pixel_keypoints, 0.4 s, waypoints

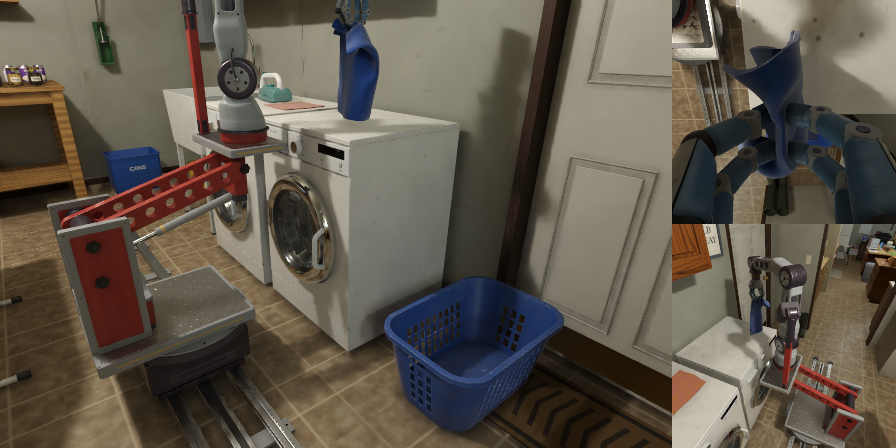R 53 -638 1343, -1 92 39, 78 -24 57, 3, tips 18 -12 144, 18 8 141, -18 7 142, -18 -12 144. Base. Camera 1122, 0 -92 -39

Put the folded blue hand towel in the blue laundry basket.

R516143500514203502517204498t500528482i500464475m500464475r500542470 B499372500
